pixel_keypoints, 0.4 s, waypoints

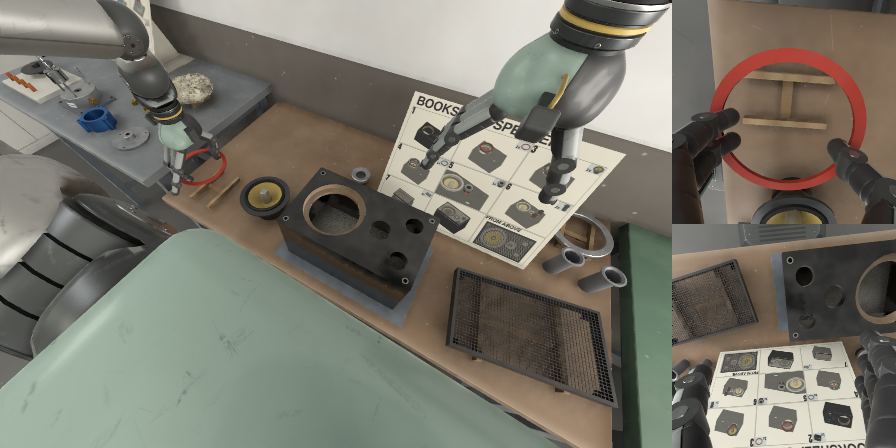R 201 -71 318, 0 53 85, -85 -44 28, 126, tips 0 -75 145, 23 74 147, 0 74 147, -23 74 147. L -360 -157 654, -1 52 85, 51 -73 45, 78, tips 0 49 145, 23 -47 147, 0 -47 147, -23 -103 129. Base. Camera 587, 0 -52 -85

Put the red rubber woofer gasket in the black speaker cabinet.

R723274500 L342352497381391503349431491t500508500i500497500m500491499r500500500 B500500500
